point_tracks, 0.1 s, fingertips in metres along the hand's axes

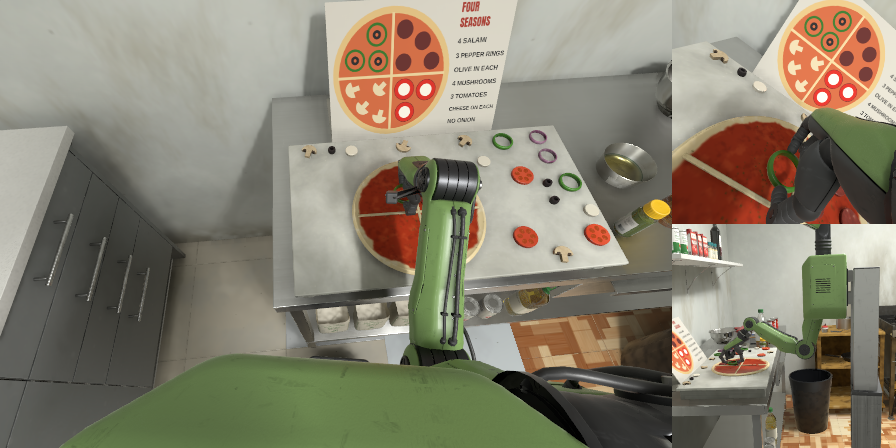R 147 -62 712, 0 47 88, -7 -88 47, 29, tips 15 17 108, 16 76 109, 6 45 64, -10 42 58. Camera 1583, 0 -47 -88
0: (414.5, 158.7, 0.606)
1: (404.6, 203.9, 0.701)
2: (400.8, 185.1, 0.724)
3 thumb: (0.015, 0.017, 0.108)
4 index: (0.016, 0.076, 0.109)
5 middle: (0.006, 0.045, 0.064)
6 ring: (-0.010, 0.042, 0.058)

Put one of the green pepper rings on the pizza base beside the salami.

0: (411.0, 161.1, 0.613)
1: (401.7, 205.0, 0.708)
2: (398.0, 187.3, 0.730)
3 thumb: (0.016, 0.019, 0.108)
4 index: (0.016, 0.075, 0.109)
6 ring: (-0.010, 0.041, 0.058)
